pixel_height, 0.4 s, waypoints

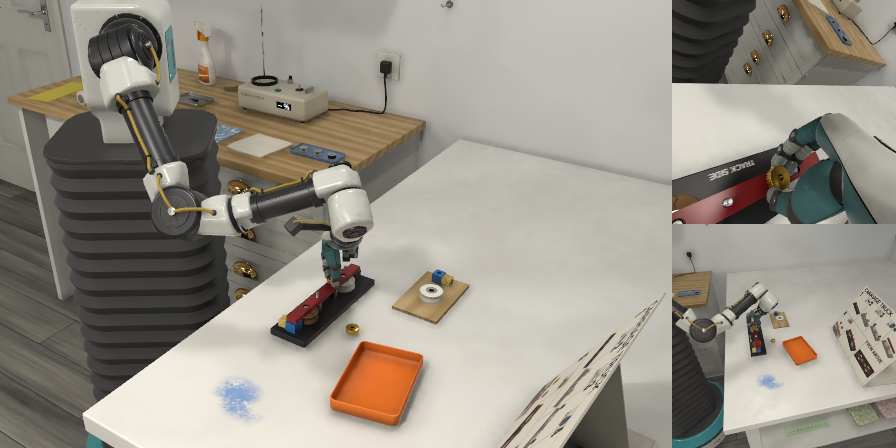R -1 763 1203, 0 100 1, -15 -1 99, 18, tips 14 29 124, 24 63 125, 6 62 126, -10 43 56, -22 42 50. Base. Camera 825, 0 47 88, 100 -1 0

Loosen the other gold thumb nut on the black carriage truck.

R332276062500501500521t500490500i500512499m500514499r500498502l500499503 B500500500
